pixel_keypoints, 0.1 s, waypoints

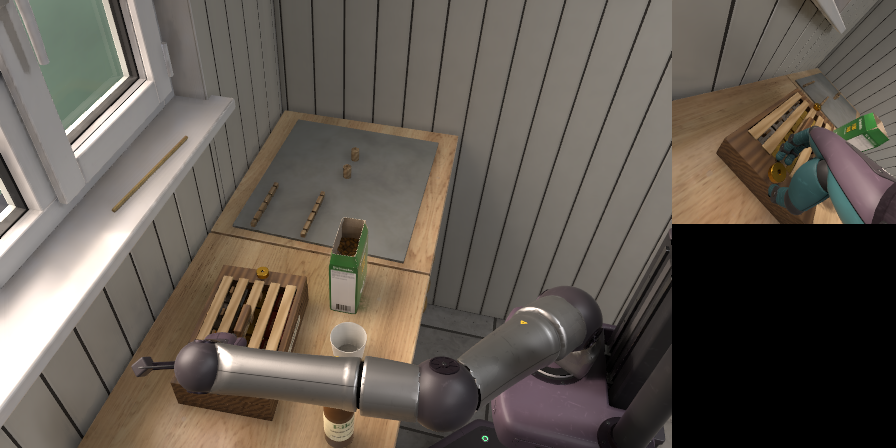R -216 283 1072, 1 73 69, -3 -68 73, 35, tips 16 21 124, 25 70 126, 6 72 125, -10 42 57, -22 41 51. Base. Camera 1052, -1 -72 -69

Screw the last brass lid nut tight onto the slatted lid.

R374669497394746496374706498t500493500i499511500m500509500r500498504l500498505 B500500500
